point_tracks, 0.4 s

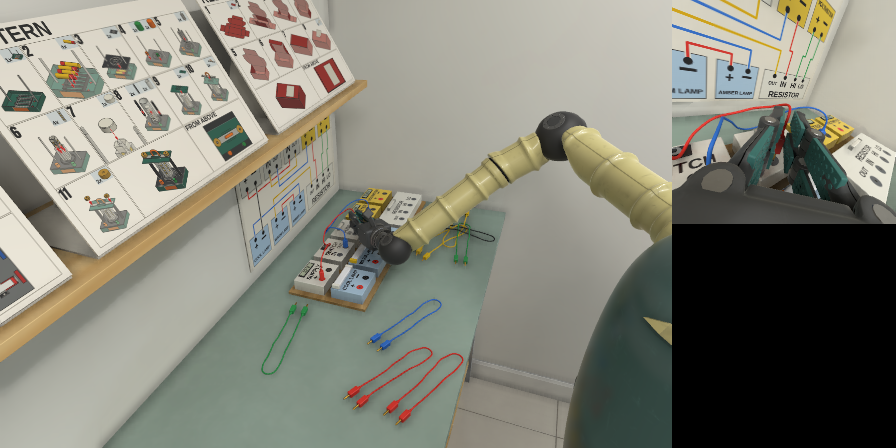R 62 -13 1455, -40 -34 85, 91 -25 33, 11. Base. Camera 1647, -6 -86 -51
0: (374.1, 232.8, 1.352)
1: (350.9, 220.1, 1.449)
2: (360.1, 217.5, 1.460)
base: (0.000, 0.000, 0.000)

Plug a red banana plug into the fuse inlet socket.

0: (374.2, 234.0, 1.354)
1: (352.7, 220.8, 1.453)
2: (358.6, 219.1, 1.459)
